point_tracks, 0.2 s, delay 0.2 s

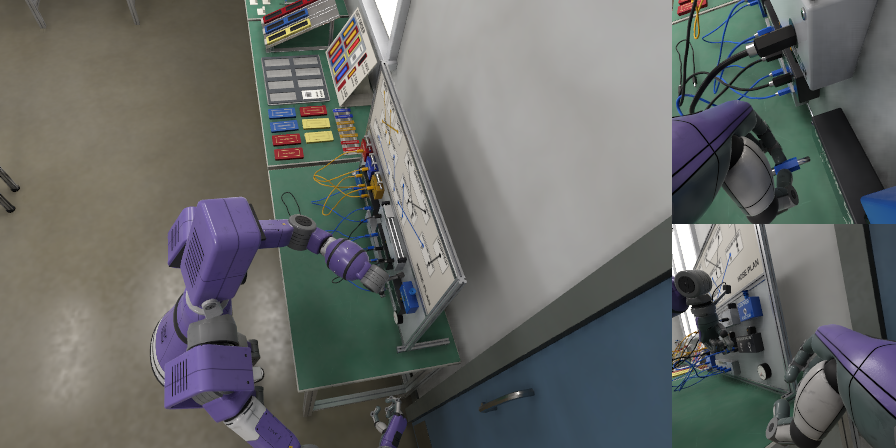R 145 562 1383, -30 -46 84, 76 -65 -8, 12, tips 18 28 106, 18 66 108, 6 43 74, -10 40 66. L 156 239 1551, 27 71 65, 29 59 -76, 1, tips 18 -35 106, 19 -56 108, 7 -45 62, -10 -43 56. Base. Camera 1576, 8 -52 -85
0: (397.0, 433.9, 1.282)
1: (377.1, 404.3, 1.384)
2: (384.8, 398.1, 1.381)
3: (0.018, 0.028, 0.106)
4: (0.018, 0.066, 0.108)
5: (0.006, 0.043, 0.074)
6: (-0.010, 0.040, 0.066)
10: (371.6, 268.9, 1.473)
11: (380.1, 292.6, 1.543)
12: (377.9, 288.5, 1.559)
13: (0.018, -0.035, 0.106)
14: (0.019, -0.056, 0.108)
15: (0.007, -0.045, 0.062)
16: (-0.010, -0.043, 0.056)
base: (0.000, 0.000, 0.000)

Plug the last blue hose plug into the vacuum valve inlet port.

0: (397.1, 433.8, 1.282)
1: (377.2, 404.3, 1.384)
2: (384.9, 398.0, 1.381)
5: (0.006, 0.043, 0.073)
10: (372.4, 268.4, 1.472)
11: (381.1, 292.1, 1.542)
12: (379.1, 288.1, 1.557)
13: (0.019, -0.043, 0.102)
14: (0.020, -0.049, 0.104)
15: (0.007, -0.044, 0.063)
16: (-0.010, -0.044, 0.056)
